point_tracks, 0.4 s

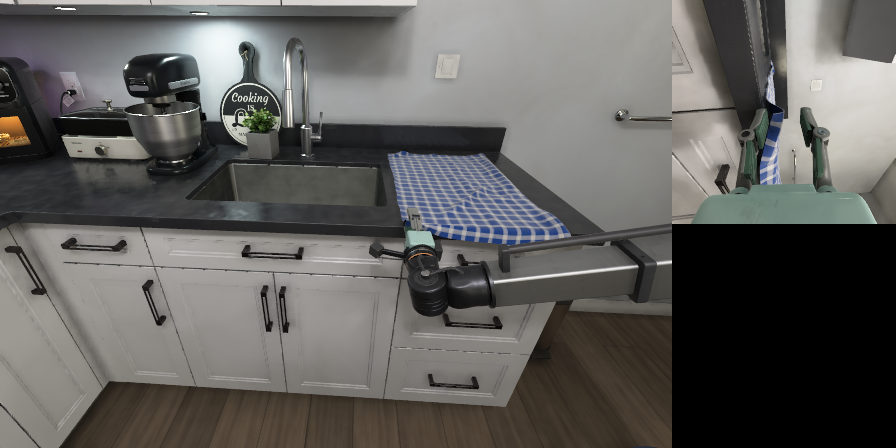R 184 -5 766, 6 -57 82, 0 -82 -57, 42. Base. Camera 1314, 1 -87 -50
0: (418.1, 252.3, 0.667)
1: (408.5, 231.1, 0.784)
2: (412.0, 210.1, 0.749)
base: (0.000, 0.000, 0.000)

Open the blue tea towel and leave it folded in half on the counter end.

0: (417.7, 244.5, 0.673)
1: (408.3, 224.5, 0.790)
2: (411.8, 203.5, 0.755)
